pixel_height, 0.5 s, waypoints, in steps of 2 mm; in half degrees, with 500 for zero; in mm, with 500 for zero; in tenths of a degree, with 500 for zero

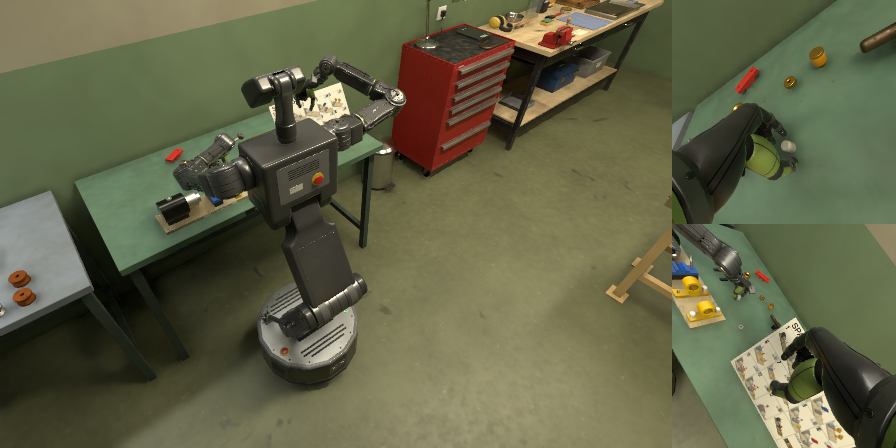R -133 825 1547, -1 100 1, -92 -1 39, 23, tips 15 21 124, 15 73 125, 6 43 74, -10 40 66, -21 39 59. L -551 1121 1492, 1 100 1, 81 0 -59, 23, tips 15 -20 124, 15 -73 125, 6 -43 74, -10 -40 66, -21 -40 59. Base. Camera 1980, 0 71 71, 100 0 0

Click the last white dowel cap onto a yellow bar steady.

R304105577500500500499t500500500i500500500m500500500r500500500l501500500 L221167429500500500492t500494500i500504500m500500500l499500499
